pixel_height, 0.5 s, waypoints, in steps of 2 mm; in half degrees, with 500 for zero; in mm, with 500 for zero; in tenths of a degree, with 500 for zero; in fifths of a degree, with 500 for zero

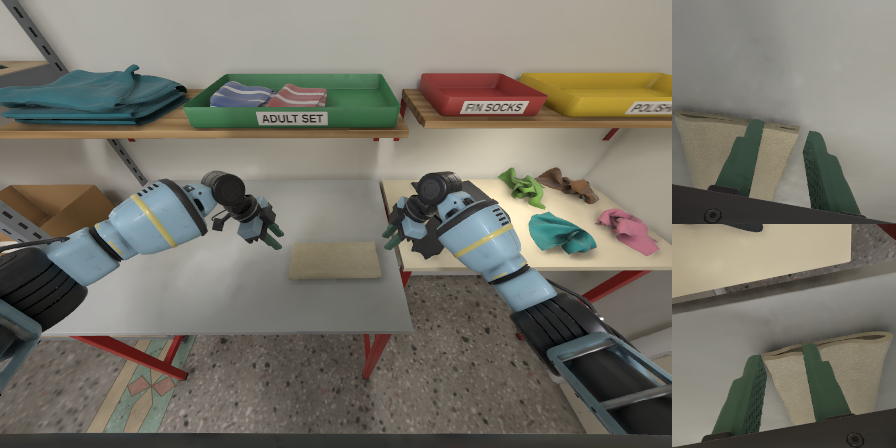R 148 487 410, -37 93 7, 1 8 -100, 30. L -165 485 411, 38 92 8, -1 -9 100, 33. Base. Head 0 46. Camera 1299, 0 72 70, 100 0 0

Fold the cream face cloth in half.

R385239405512450492504 L300242415506450498501 E500500
